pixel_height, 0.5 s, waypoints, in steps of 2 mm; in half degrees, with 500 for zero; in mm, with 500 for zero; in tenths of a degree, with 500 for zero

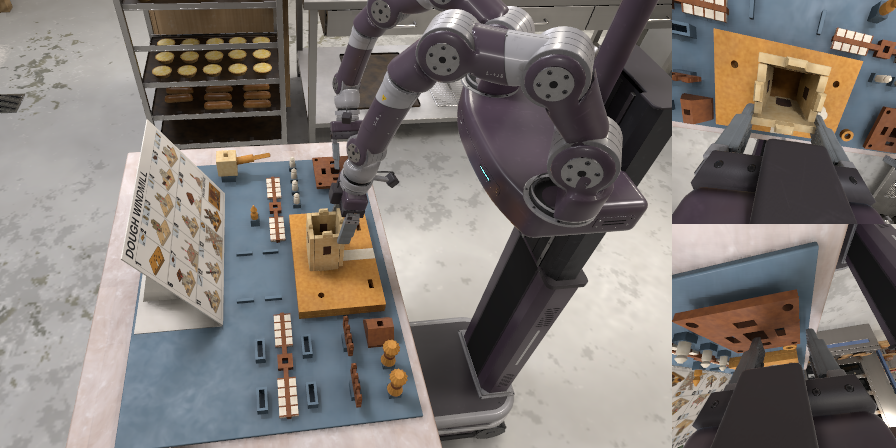R 81 959 1094, 8 81 -58, 99 0 13, 61. L 51 859 772, -17 98 -3, -14 0 99, 80. Base. Camera 1914, 3 74 67, 100 -5 0

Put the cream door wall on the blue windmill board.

R350148505500500500500 L357223554501500495491 B500500500
